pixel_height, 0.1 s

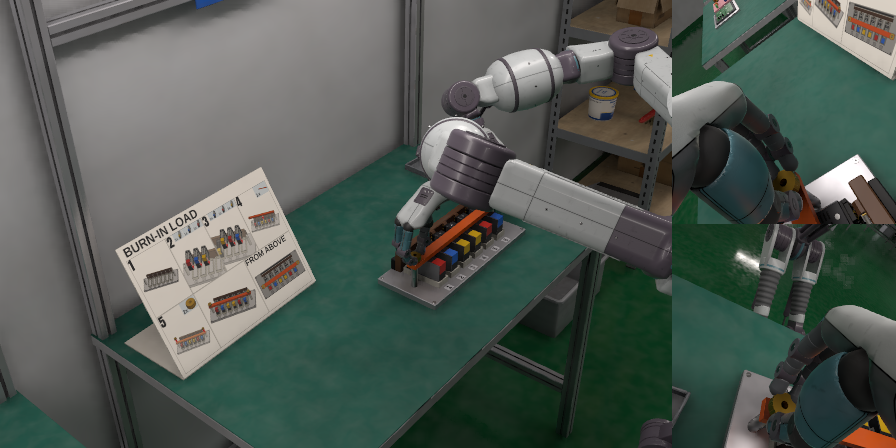R 364 1068 1796, 0 100 0, 61 0 -80, 17, tips 21 39 153, 33 76 154, 9 76 154. L 141 1066 1539, 0 100 0, 69 0 73, 19, tips 22 -37 153, 33 -76 154, 9 -77 154. Base. Camera 1176, -2 54 84, 100 3 0

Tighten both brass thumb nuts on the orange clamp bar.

R494191109500500500485t503524492i498489497m500490496 L414251110500500500483t502477493i499509497m500511495 B500500500
